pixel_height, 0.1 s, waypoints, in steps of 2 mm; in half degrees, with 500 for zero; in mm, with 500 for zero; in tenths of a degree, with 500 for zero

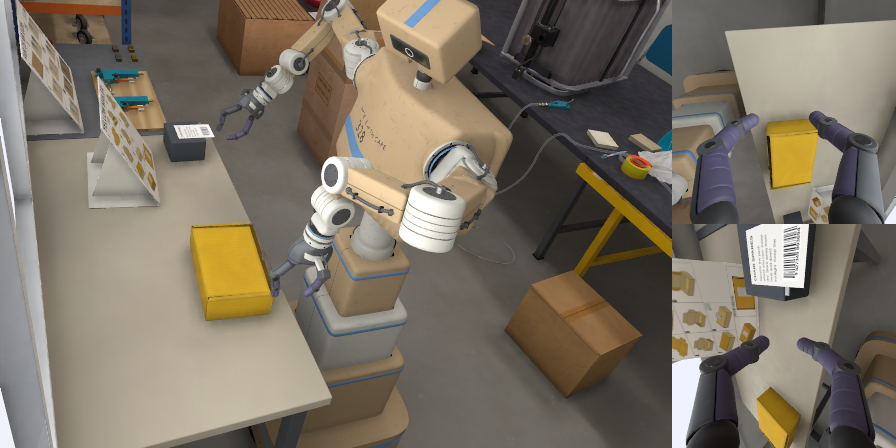R -137 1013 1608, -59 75 -30, 70 66 27, 32, tips 0 -25 145, 0 23 145. L 100 906 871, -17 98 -6, -92 -18 -36, 59, tips 0 38 146, 0 -38 147. Base. Camera 1942, 13 62 77, 98 -21 0

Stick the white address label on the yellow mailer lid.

R223125460500500501482t500504499i500494499 L291291518500500500501t500500500i500499500 B500500499
